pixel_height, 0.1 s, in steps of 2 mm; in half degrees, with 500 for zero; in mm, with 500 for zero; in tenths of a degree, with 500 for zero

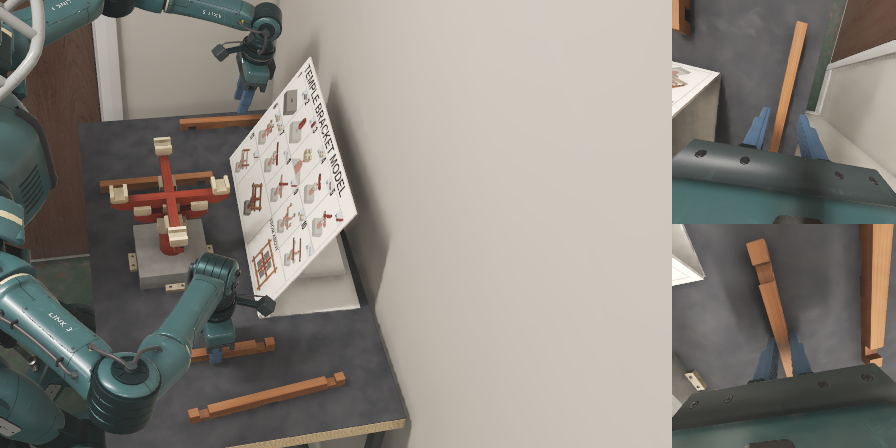R -64 1342 929, 0 100 0, 26 0 -96, 15. L -62 1295 1547, -21 98 -5, -21 0 98, 38. Base. Camera 2200, 8 73 68, 99 -11 0

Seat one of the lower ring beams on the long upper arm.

R214348432500500500493
